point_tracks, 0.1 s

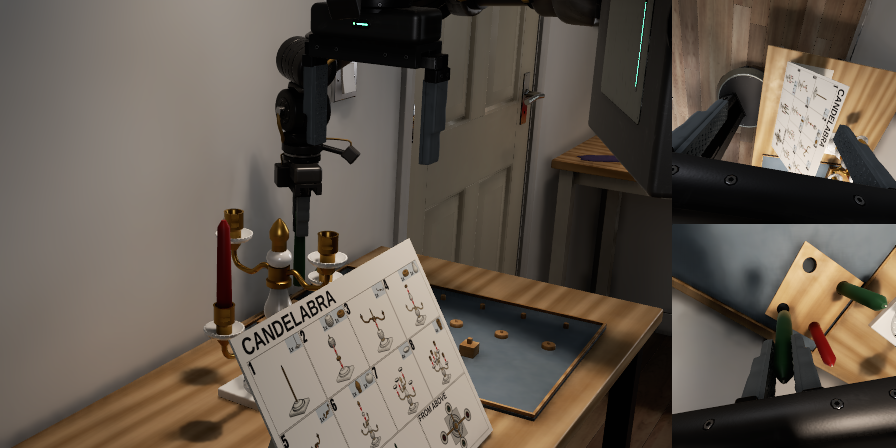R -62 5 1692, -3 95 31, 24 31 -92, 17. L 32 -77 891, -3 95 30, -83 -19 52, 110. Camera 1507, 3 -95 -31
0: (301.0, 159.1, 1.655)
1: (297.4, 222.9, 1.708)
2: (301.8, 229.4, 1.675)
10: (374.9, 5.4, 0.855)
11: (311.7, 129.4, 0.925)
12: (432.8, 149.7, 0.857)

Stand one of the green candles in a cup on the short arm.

0: (303.7, 130.1, 1.619)
1: (300.7, 196.9, 1.669)
2: (304.2, 201.6, 1.643)
10: (375.7, 5.3, 0.855)
11: (312.3, 129.3, 0.925)
12: (433.4, 149.8, 0.857)
